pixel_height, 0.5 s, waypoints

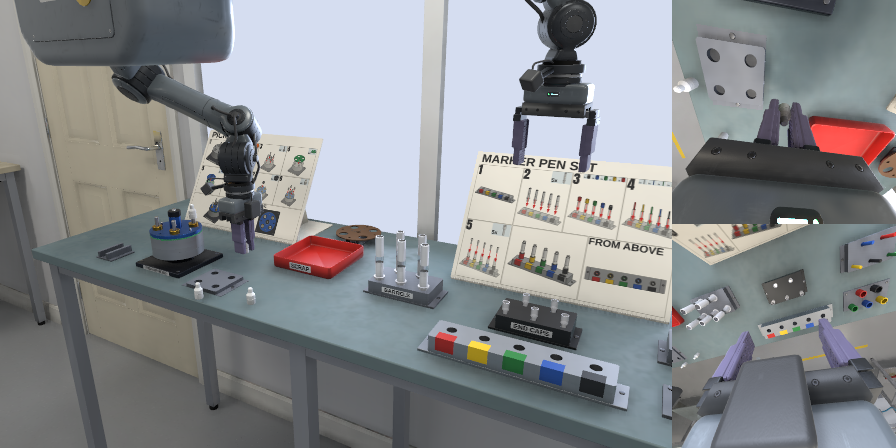R 351 180 842, 0 100 0, 79 0 -62, 94. L -222 430 1126, 0 100 0, 56 0 83, 17. Base. Camera 496, -1 32 95, 100 2 0

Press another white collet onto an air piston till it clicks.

R549159316 L195212142500521500483 B500500500
